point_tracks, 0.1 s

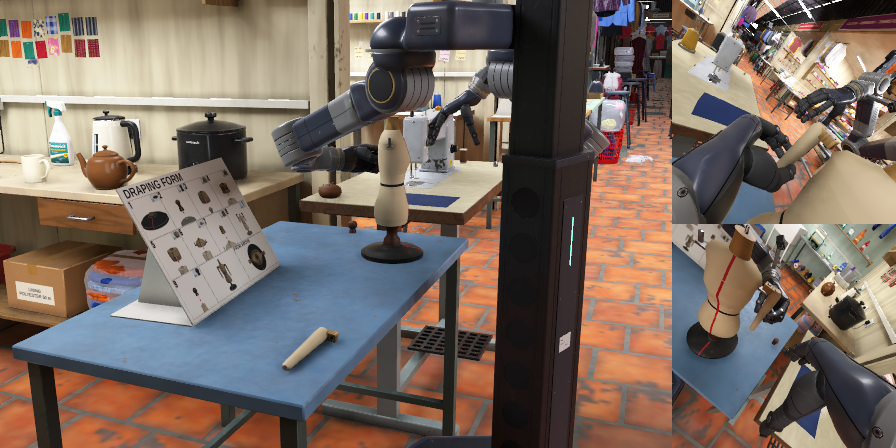R 319 -224 1911, 1 97 23, -97 -5 24, 96, tips 15 -12 123, 21 106 124, 4 106 125, -13 106 122, -28 105 102. L 150 -168 1870, 93 24 -27, -34 31 -89, 16, tips 15 -31 124, 24 -63 125, 6 -60 125, -10 -43 56, -22 -42 51. Base. Camera 520, -1 -97 -24
0: (454.5, 94.6, 1.883)
1: (475.2, 140.1, 1.898)
2: (431.7, 139.4, 1.925)
3: (0.015, -0.012, 0.123)
4: (0.021, 0.106, 0.124)
5: (0.004, 0.106, 0.125)
6: (-0.013, 0.106, 0.122)
7: (-0.028, 0.105, 0.102)
10: (349.3, 149.6, 1.903)
11: (390.1, 161.0, 1.855)
12: (393.7, 157.8, 1.886)
13: (0.015, -0.031, 0.124)
14: (0.024, -0.063, 0.125)
15: (0.006, -0.060, 0.125)
16: (-0.010, -0.043, 0.056)
17: (-0.022, -0.042, 0.051)
base: (0.000, 0.000, 0.000)

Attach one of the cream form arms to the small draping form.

0: (455.1, 94.2, 1.887)
1: (475.7, 139.7, 1.901)
2: (432.3, 138.9, 1.929)
3: (0.015, -0.012, 0.124)
4: (0.021, 0.106, 0.125)
6: (-0.013, 0.107, 0.122)
10: (349.2, 149.5, 1.902)
11: (390.8, 160.2, 1.861)
12: (392.9, 158.4, 1.880)
13: (0.014, -0.043, 0.121)
14: (0.023, -0.060, 0.124)
15: (0.006, -0.051, 0.121)
